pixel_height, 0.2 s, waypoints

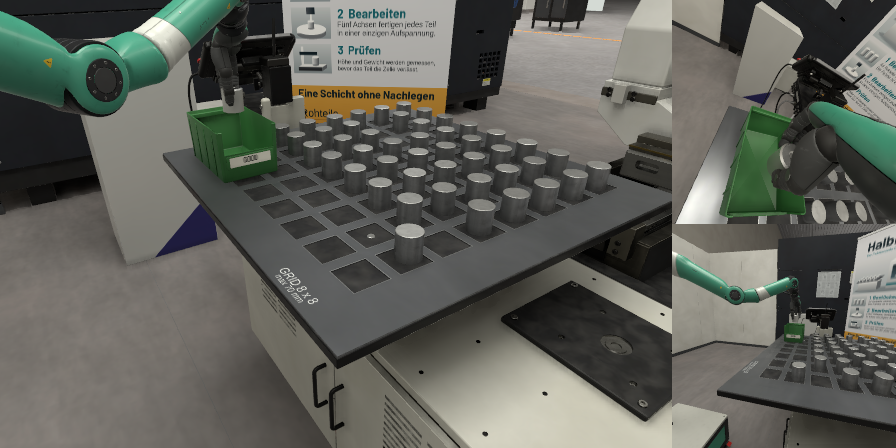R -259 249 1109, 0 100 -2, -23 2 97, 40, tips 22 28 153, 30 87 155, 5 90 154. Camera 439, -1 48 88, 100 2 0

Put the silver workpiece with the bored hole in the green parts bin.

R223093183502498500485t502529492i499479494m501493498
